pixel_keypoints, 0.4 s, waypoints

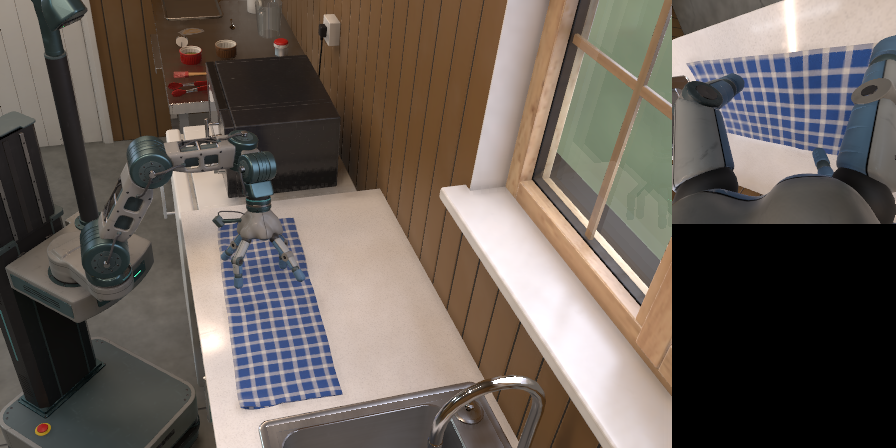R -181 117 1698, 1 96 29, 60 -24 76, 137, tips 0 -78 158, 124 0 138, 0 78 158, -124 0 138. Camera 1250, 5 -79 -61

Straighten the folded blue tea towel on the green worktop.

R423447563397518591448500559t500500500i500500500m500499500r500500500
